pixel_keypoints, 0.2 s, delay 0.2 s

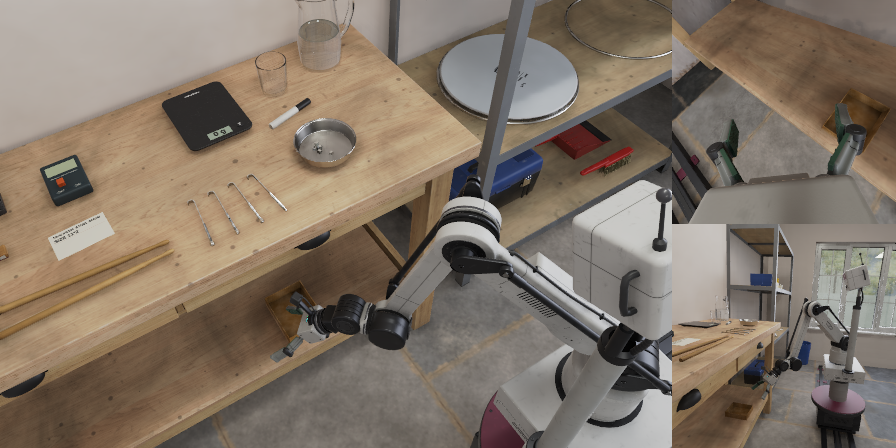R -146 293 1647, -72 30 63, 23 -75 62, 126. Camera 1958, -4 -63 -78

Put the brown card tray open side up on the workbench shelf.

R475652493436705490449633492
